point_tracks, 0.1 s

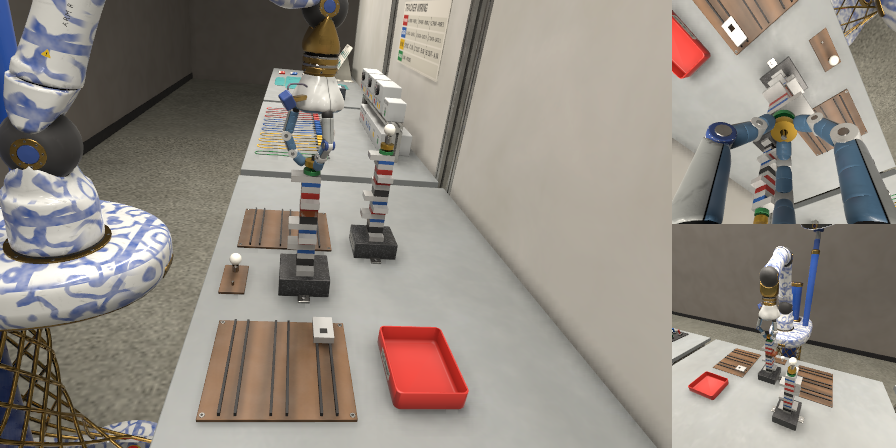R -42 -117 802, -10 90 43, -49 -42 76, 23, tips 0 -19 147, 17 11 146, -17 10 146. Base. Camera 513, 10 -90 -43
0: (317.2, 90.5, 0.750)
1: (317.5, 162.0, 0.786)
2: (306.7, 154.7, 0.819)
3: (0.000, -0.019, 0.147)
4: (0.017, 0.011, 0.146)
5: (-0.017, 0.010, 0.146)
base: (0.000, 0.000, 0.000)

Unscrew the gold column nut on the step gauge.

0: (316.5, 90.7, 0.750)
1: (317.9, 160.3, 0.796)
2: (304.8, 156.7, 0.808)
3: (0.000, -0.001, 0.139)
4: (-0.002, -0.005, 0.134)
5: (0.003, -0.002, 0.135)
